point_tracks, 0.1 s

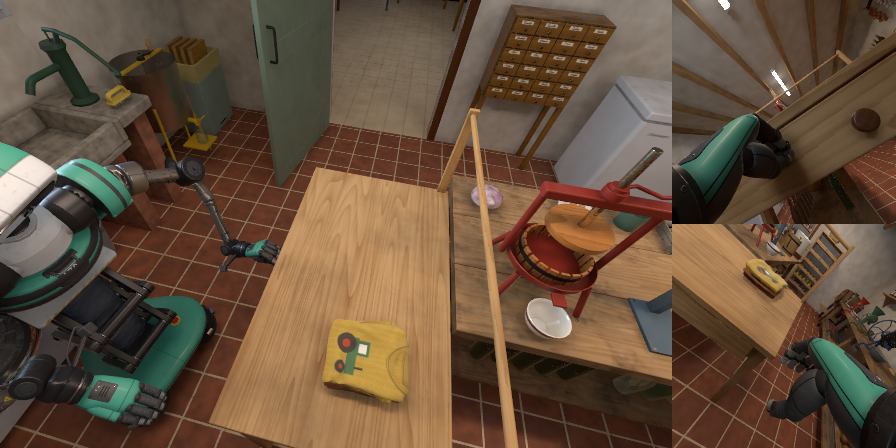R -440 404 716, 10 66 75, 99 4 -16, 60, tips 15 10 124, 22 84 126, 4 84 126, -13 85 122, -27 87 110. L -220 150 1180, 86 50 12, -40 49 77, 0, tips 14 -44 123, 22 -50 125, 5 -49 125, -13 -51 121, -28 -53 110. Base. Camera 1732, 5 -64 -76
0: (111.9, 383.8, 0.626)
1: (129.8, 395.7, 0.722)
2: (160.3, 400.0, 0.709)
3: (0.015, 0.010, 0.124)
4: (0.022, 0.084, 0.126)
5: (0.004, 0.084, 0.126)
6: (-0.013, 0.085, 0.122)
7: (-0.027, 0.087, 0.110)
10: (249.1, 247.0, 1.165)
11: (276.6, 263.4, 1.188)
12: (277.9, 261.3, 1.173)
13: (0.014, -0.044, 0.123)
14: (0.022, -0.050, 0.125)
15: (0.005, -0.049, 0.125)
16: (-0.013, -0.051, 0.121)
17: (-0.028, -0.053, 0.110)
base: (0.000, 0.000, 0.000)

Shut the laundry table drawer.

0: (113.0, 383.8, 0.627)
1: (130.5, 395.6, 0.723)
2: (161.1, 400.0, 0.710)
4: (0.021, 0.084, 0.126)
5: (0.004, 0.085, 0.126)
7: (-0.028, 0.086, 0.109)
10: (249.3, 247.0, 1.166)
11: (276.8, 263.2, 1.189)
12: (278.1, 261.2, 1.174)
13: (0.017, -0.055, 0.119)
14: (0.020, -0.044, 0.123)
15: (0.005, -0.048, 0.124)
16: (-0.013, -0.053, 0.122)
17: (-0.028, -0.055, 0.110)
